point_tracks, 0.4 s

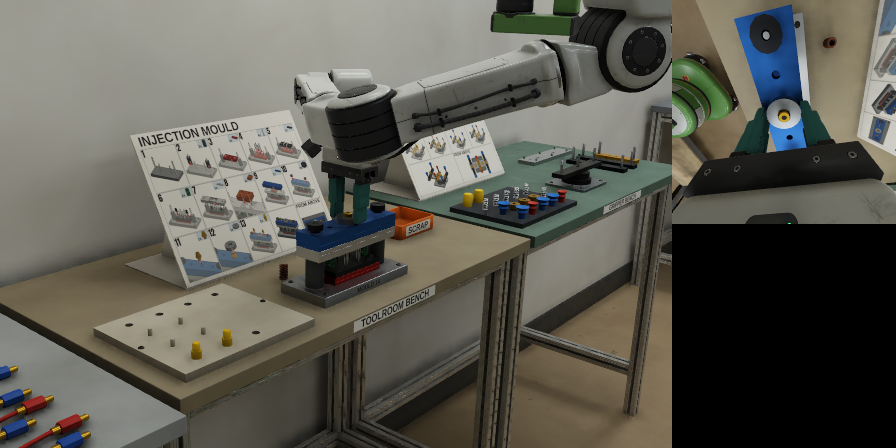R 23 -20 1526, -2 95 30, -75 -21 63, 45. Base. Camera 570, 2 -95 -30
0: (349.1, 147.7, 1.490)
1: (361.0, 215.6, 1.505)
2: (334.0, 208.3, 1.546)
base: (0.000, 0.000, 0.000)

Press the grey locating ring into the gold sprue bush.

0: (348.9, 146.4, 1.489)
1: (363.0, 214.8, 1.502)
2: (331.9, 206.5, 1.549)
